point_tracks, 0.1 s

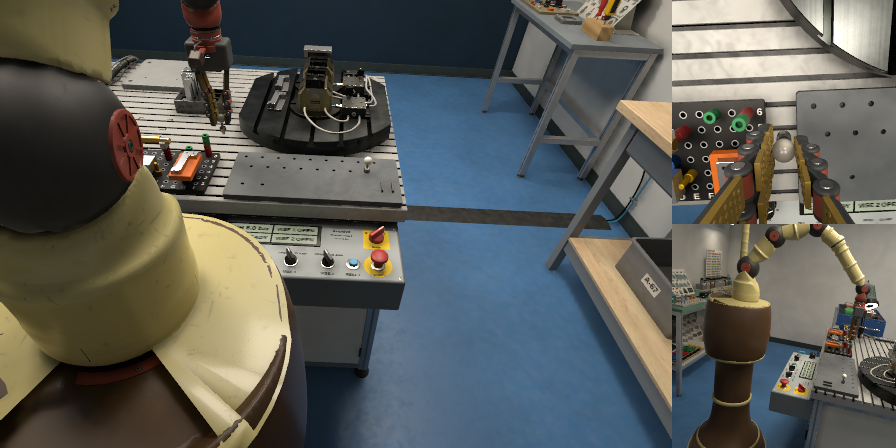R -288 -272 966, -3 74 67, 100 4 1, 19. Base. Camera 1505, 4 -74 -67
0: (211.0, 65.6, 0.886)
1: (211.8, 114.0, 0.966)
2: (227.5, 114.6, 0.966)
base: (0.000, 0.000, 0.000)

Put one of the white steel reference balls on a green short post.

0: (189.0, 63.6, 0.888)
1: (195.0, 112.0, 0.969)
2: (203.2, 112.4, 0.969)
